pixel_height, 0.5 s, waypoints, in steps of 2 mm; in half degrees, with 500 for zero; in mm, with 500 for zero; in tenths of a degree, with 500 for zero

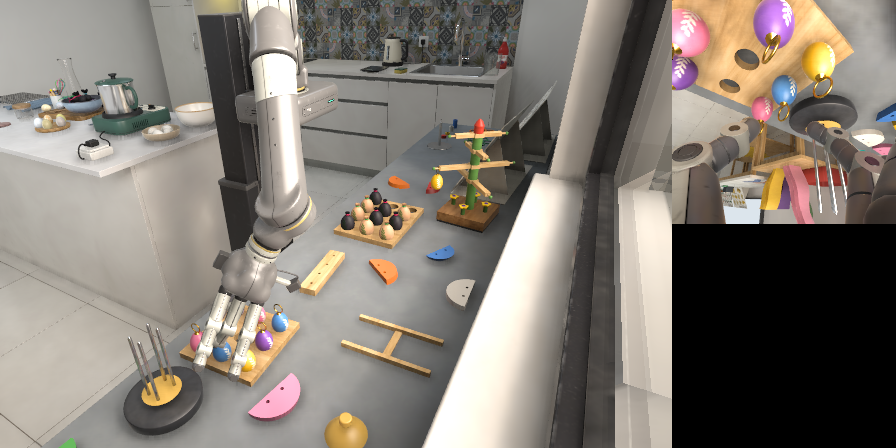R -244 553 626, -53 84 -9, 17 0 -99, 53, tips 0 -40 176, 30 124 157, 0 37 178, -30 122 160. Base. Camera 1451, -2 48 88, 100 3 0

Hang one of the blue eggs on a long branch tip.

R221334434500500500491t500504500i500498502m500493500r500502498 B500500500
